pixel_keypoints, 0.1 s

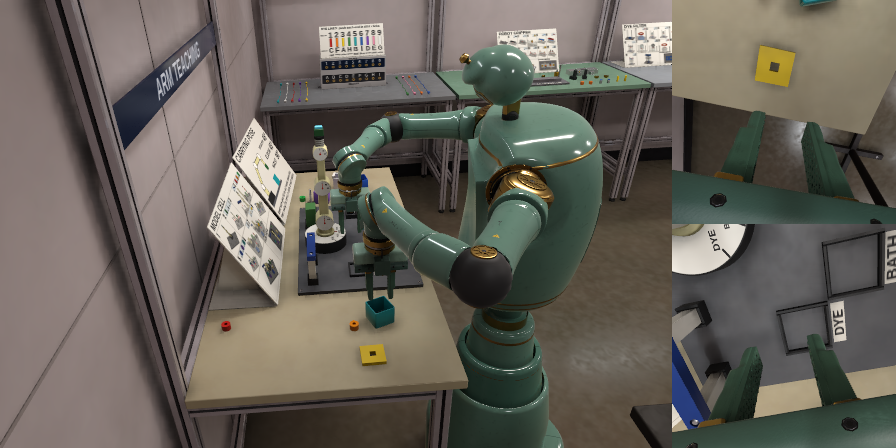R 43 13 1462, 3 87 49, 100 -7 5, 39. L 97 151 1093, 5 87 50, 100 -7 2, 33. Base. Camera 1727, -5 -87 -50

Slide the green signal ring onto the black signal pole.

R520442530510497529532494529 L542532500555599500531602500 B500500500
